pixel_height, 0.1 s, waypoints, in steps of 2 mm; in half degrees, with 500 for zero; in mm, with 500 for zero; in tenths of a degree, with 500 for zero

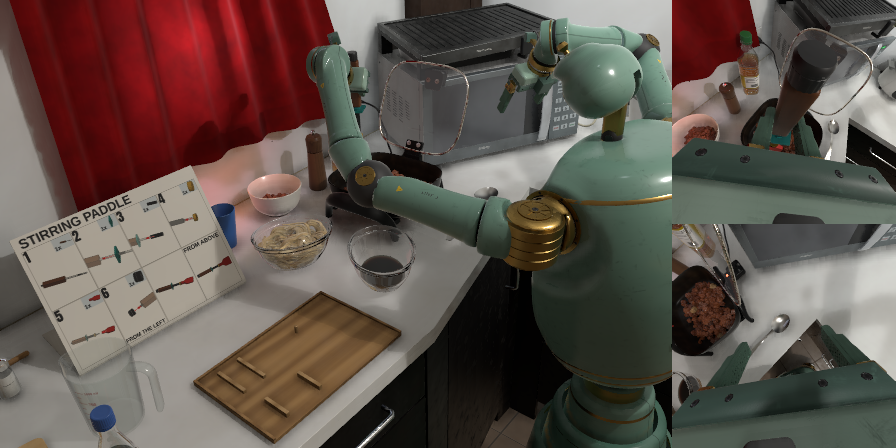R 405 607 1544, -21 87 45, 91 1 41, 98. L 2 536 1520, 25 57 78, 95 0 -30, 26. Base. Camera 1801, -4 51 86, 100 8 0

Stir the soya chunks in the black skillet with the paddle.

R519101597500500500500 L349102618500508501474 B500500499
